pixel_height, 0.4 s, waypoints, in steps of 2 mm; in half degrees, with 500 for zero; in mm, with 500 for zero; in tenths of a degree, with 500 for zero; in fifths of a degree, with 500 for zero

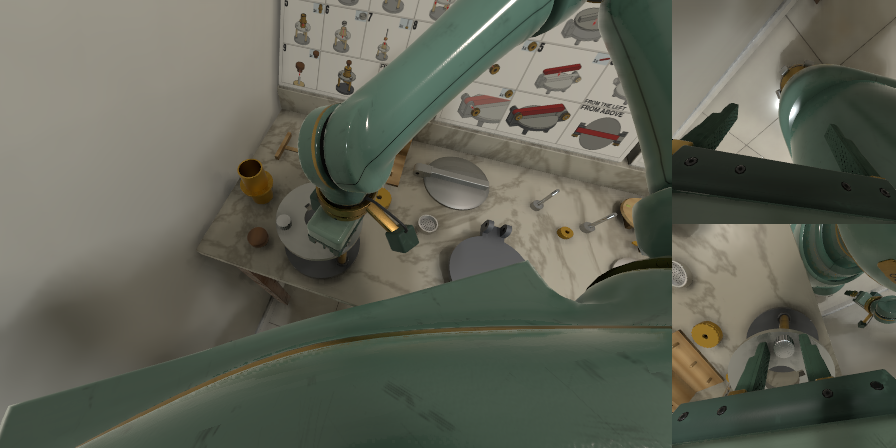R 13 387 165, 0 100 0, -51 1 -86, 38. L -240 882 -73, 0 100 0, 97 0 26, 110. Base. Head -15 64. Camera 1351, 0 90 44, 100 0 0

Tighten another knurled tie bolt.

R342236482500486500500 B500500500 E500500
